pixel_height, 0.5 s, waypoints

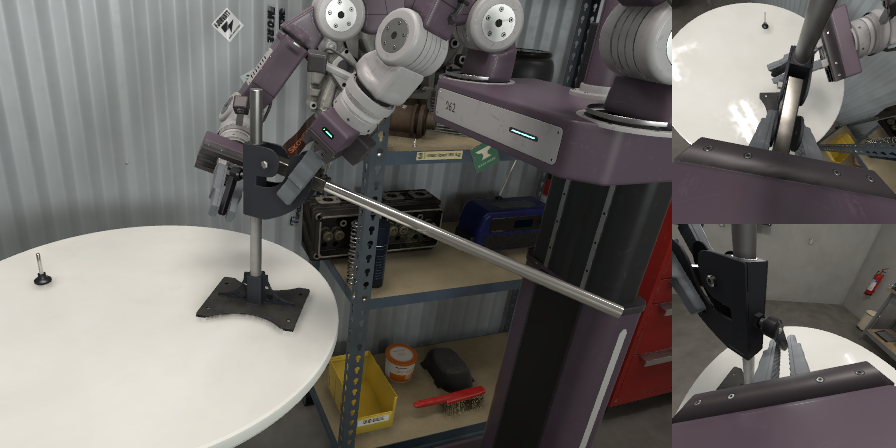R -153 294 703, 5 35 -94, -91 -37 -19, 15. L -44 250 686, -52 82 24, 42 0 91, 29. Camera 467, 3 40 92, 100 -7 0

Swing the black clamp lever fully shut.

R235206164556498474490 L292190216497496501490
